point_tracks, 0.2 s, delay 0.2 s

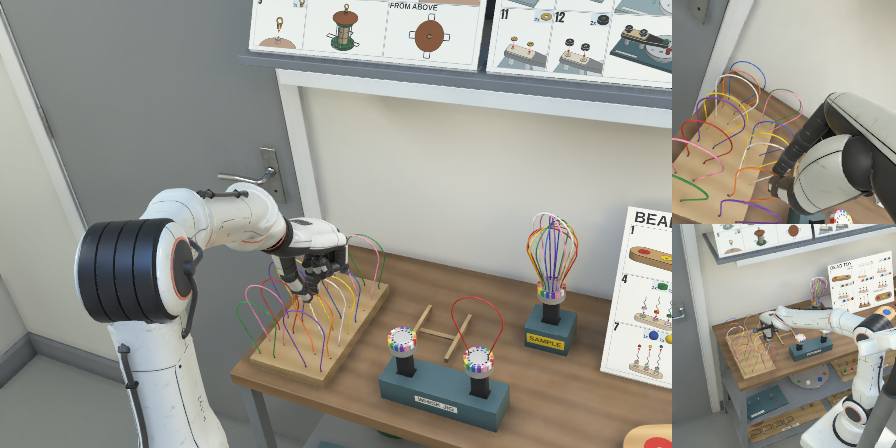R -46 117 1461, 14 80 58, 55 -55 63, 0, tips 22 55 176, 23 75 178, 9 62 100, -14 57 89, -30 56 80. Base. Camera 1098, -14 -81 -57
0: (298.4, 235.1, 1.391)
1: (306.2, 291.3, 1.454)
2: (312.6, 284.7, 1.467)
3: (0.022, 0.055, 0.176)
4: (0.023, 0.075, 0.178)
5: (0.009, 0.062, 0.100)
6: (-0.014, 0.057, 0.089)
7: (-0.030, 0.056, 0.080)
base: (0.000, 0.000, 0.000)

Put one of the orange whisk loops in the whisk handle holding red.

0: (308.7, 211.9, 1.346)
1: (316.3, 271.0, 1.409)
2: (322.7, 264.4, 1.422)
3: (0.021, 0.057, 0.176)
4: (0.023, 0.073, 0.178)
5: (0.009, 0.062, 0.101)
6: (-0.014, 0.058, 0.090)
7: (-0.030, 0.056, 0.081)
